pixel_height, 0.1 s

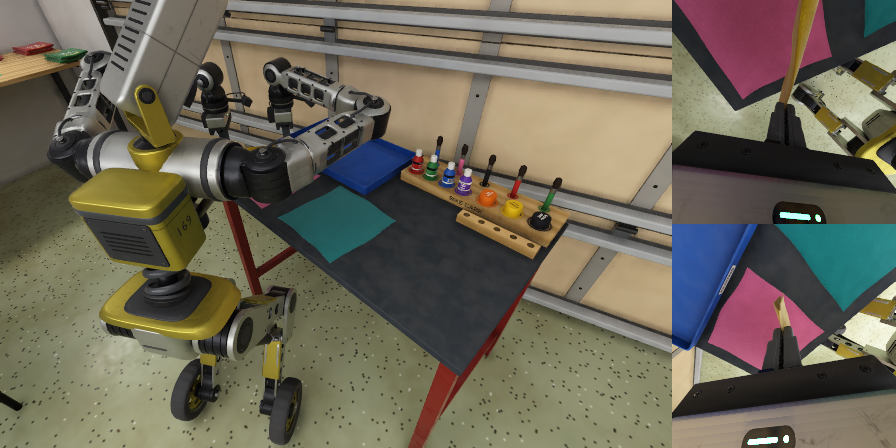R -161 482 921, 0 100 0, 13 0 -99, 2. L -340 482 897, 0 100 0, 12 0 -99, 2. Base. Camera 648, -2 66 75, 100 3 0

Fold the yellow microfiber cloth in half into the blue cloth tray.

R287143166500500500502 L227148166500500500502 B507500490
